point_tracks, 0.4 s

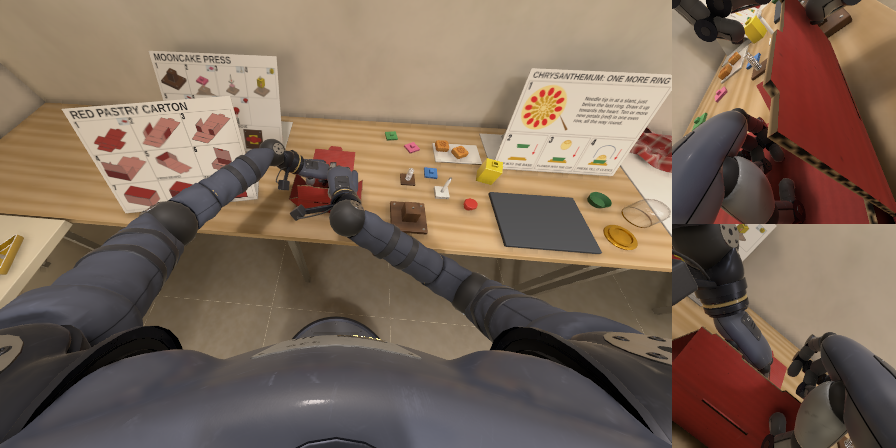R -3 -103 643, -3 6 100, -5 -100 6, 26, tips 17 18 107, 16 75 108, 6 44 74, -10 40 66, -21 39 60. L -37 -116 772, 18 46 87, -97 21 9, 12, tips 18 -27 104, 18 -63 108, 6 -44 74, -10 -40 66, -22 -39 59. Base. Camera 614, 0 -50 -87
0: (335.2, 175.9, 0.524)
1: (334.5, 195.1, 0.642)
2: (333.6, 179.2, 0.645)
3: (0.017, 0.018, 0.107)
4: (0.016, 0.075, 0.108)
5: (0.006, 0.044, 0.074)
6: (-0.010, 0.040, 0.066)
7: (-0.021, 0.039, 0.060)
10: (315.5, 165.5, 0.668)
11: (319.9, 190.4, 0.773)
12: (328.8, 188.3, 0.771)
13: (0.018, -0.027, 0.104)
14: (0.018, -0.063, 0.108)
15: (0.006, -0.044, 0.074)
16: (-0.010, -0.040, 0.066)
17: (-0.022, -0.039, 0.059)
base: (0.000, 0.000, 0.000)

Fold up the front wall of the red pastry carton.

0: (347.1, 188.8, 0.512)
1: (343.5, 206.6, 0.630)
2: (341.6, 190.7, 0.633)
3: (0.016, 0.019, 0.106)
4: (0.016, 0.076, 0.108)
10: (314.0, 168.6, 0.677)
11: (318.4, 193.0, 0.783)
12: (328.4, 190.6, 0.779)
13: (0.019, -0.022, 0.105)
14: (0.017, -0.063, 0.108)
17: (-0.021, -0.039, 0.059)
